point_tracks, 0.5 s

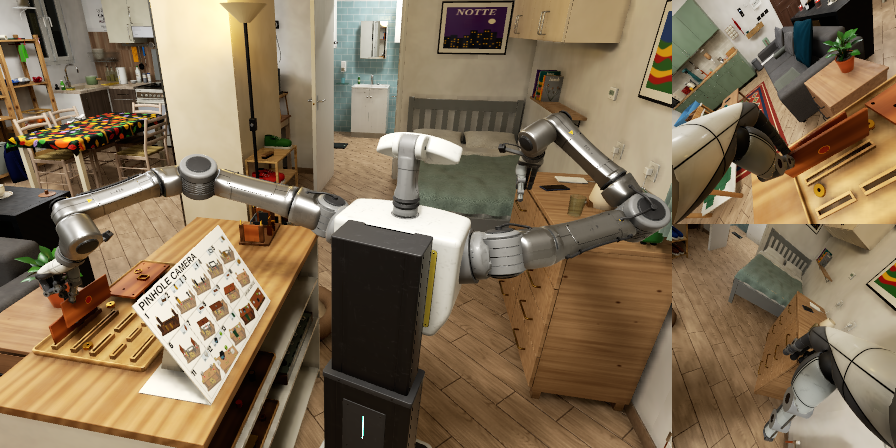R 604 -107 1371, 0 91 42, 44 -38 81, 104, tips 9 -10 133, 25 112 135, 7 113 135, -11 113 131. L -706 196 1101, -1 91 42, 98 9 -17, 0, tips 17 -42 133, 18 -58 135, 7 -47 72, -11 -44 64. Base. Camera 808, 0 -91 -42
0: (525.7, 154.9, 1.321)
1: (517.0, 196.6, 1.321)
2: (520.1, 184.8, 1.422)
3: (0.009, -0.010, 0.133)
4: (0.025, 0.112, 0.135)
5: (0.007, 0.113, 0.135)
6: (-0.011, 0.113, 0.131)
10: (55.0, 257.5, 1.050)
11: (70.8, 297.6, 1.099)
12: (64.2, 296.7, 1.103)
13: (0.017, -0.042, 0.133)
14: (0.018, -0.058, 0.135)
15: (0.007, -0.047, 0.072)
16: (-0.011, -0.044, 0.064)
base: (0.000, 0.000, 0.000)

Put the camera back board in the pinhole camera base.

0: (525.7, 154.9, 1.321)
1: (516.9, 196.6, 1.321)
2: (520.0, 184.8, 1.422)
10: (49.9, 241.7, 1.031)
11: (66.6, 283.1, 1.081)
12: (59.8, 282.2, 1.084)
13: (0.020, -0.072, 0.118)
14: (0.024, -0.028, 0.118)
15: (0.007, -0.048, 0.068)
16: (-0.011, -0.045, 0.061)
